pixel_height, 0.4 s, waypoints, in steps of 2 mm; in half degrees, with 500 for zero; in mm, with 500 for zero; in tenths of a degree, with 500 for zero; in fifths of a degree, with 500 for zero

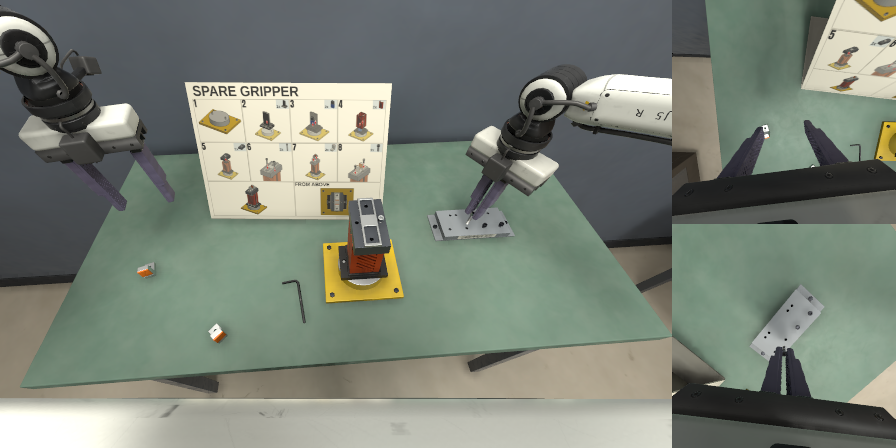R 297 467 370, 0 100 0, 59 0 -81, 8. L -352 388 338, 0 100 1, 97 0 25, 74. Base. Head 0 54. Camera 1358, 0 81 58, 100 0 0

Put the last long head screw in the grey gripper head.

R439196491500451501493 L143197485 B500500500 E500499
